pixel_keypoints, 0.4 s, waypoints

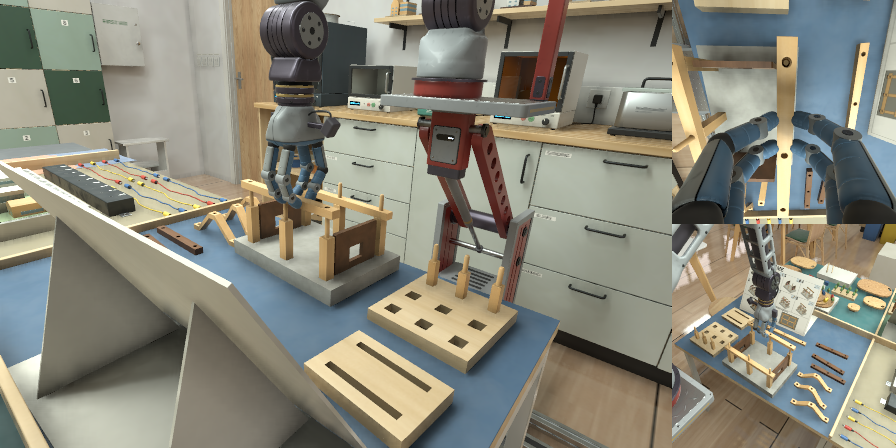R -67 -48 664, -2 93 36, -66 26 -70, 11, tips 19 -12 145, 18 15 145, -18 14 146, -18 -14 146. Base. Camera 356, 3 -93 -36

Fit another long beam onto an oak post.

R459353503464459497456463509t500523487i500465480m500465479r500535478
